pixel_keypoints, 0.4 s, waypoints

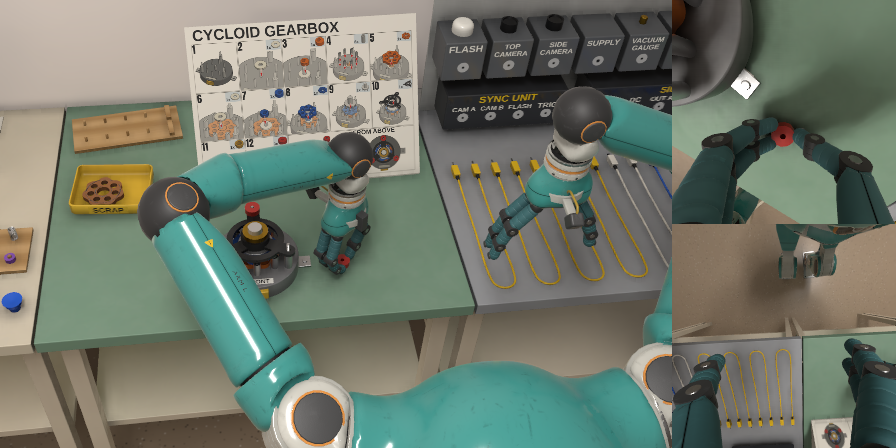R 301 26 1206, -4 69 72, -99 7 -12, 126, tips 0 -75 146, 12 74 147, -12 74 147. L 11 58 1418, -4 69 72, 68 -51 52, 16, tips 0 18 144, 12 -15 146, -12 -15 146. Base. Camera 1081, 4 -69 -72

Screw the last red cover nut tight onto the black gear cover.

L510449478511520477503531482t500483493i500511495m500515494 B500500500
